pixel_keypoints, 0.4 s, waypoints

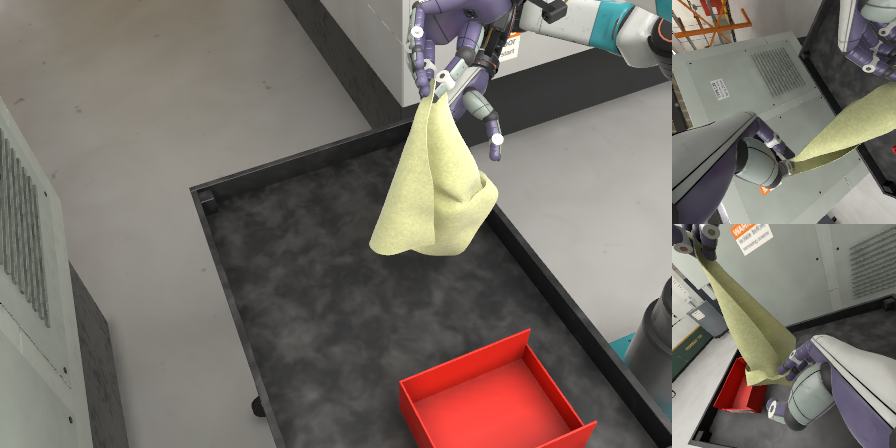R 199 -91 905, 37 90 -20, -92 39 6, 36, tips 15 22 122, 21 73 123, 4 73 123, -13 73 119, -28 76 108. L 108 -153 732, -29 94 -18, 85 16 -51, 0, tips 14 -43 122, 23 -53 121, 3 -48 123, -12 -48 119, -28 -50 106. Camera 1698, -8 -66 -74

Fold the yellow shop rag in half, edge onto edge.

R605295521t500499500i500501500m500500500r500500500l500500500 L619163500601301500585299500t503478489i498512496m501506497r500500500l500499500
